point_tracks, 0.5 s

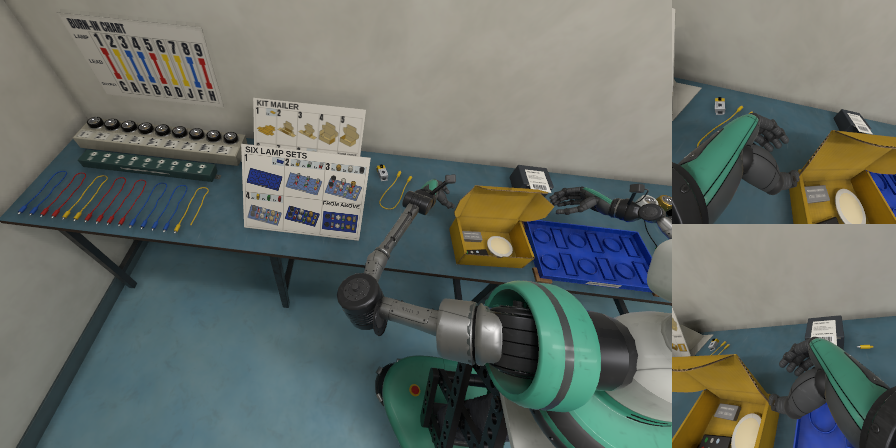R 736 -64 1024, -82 27 50, 14 -76 64, 44, tips 15 17 124, 21 76 125, 4 77 125, -12 77 122, -27 79 110. L 368 -83 1013, 76 33 56, 13 77 -63, 44, tips 15 -17 124, 21 -76 125, 4 -76 126, -12 -77 121, -28 -79 109. Base. Camera 1746, 5 -57 -82
0: (602.0, 192.0, 0.965)
1: (559.8, 210.7, 1.004)
2: (553.6, 196.8, 1.045)
3: (0.015, 0.017, 0.124)
4: (0.021, 0.076, 0.125)
5: (0.004, 0.077, 0.125)
6: (-0.012, 0.077, 0.122)
7: (-0.027, 0.079, 0.110)
10: (425.1, 183.1, 0.946)
11: (450.6, 204.8, 0.993)
12: (443.7, 190.8, 1.033)
13: (0.015, -0.017, 0.124)
14: (0.021, -0.076, 0.125)
15: (0.004, -0.076, 0.126)
16: (-0.012, -0.077, 0.121)
17: (-0.028, -0.079, 0.109)
base: (0.000, 0.000, 0.000)

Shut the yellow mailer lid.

0: (601.5, 190.0, 0.970)
1: (560.5, 209.6, 1.006)
2: (553.4, 195.7, 1.047)
6: (-0.012, 0.078, 0.122)
10: (423.7, 181.0, 0.951)
11: (449.5, 203.5, 0.995)
12: (443.3, 189.3, 1.035)
13: (0.015, -0.017, 0.125)
16: (-0.012, -0.078, 0.121)
